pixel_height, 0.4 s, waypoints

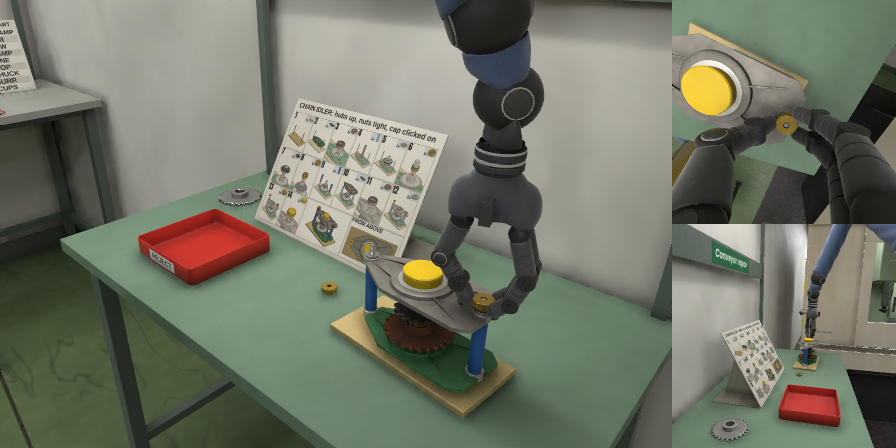R 193 406 620, 0 100 -1, 89 0 -45, 19, tips 0 -21 176, 15 20 178, -15 21 178. Base. Camera 562, 0 44 90, 100 0 0

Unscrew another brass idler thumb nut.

R482294154500572500511t500494500i500506500m500506500 B500500500
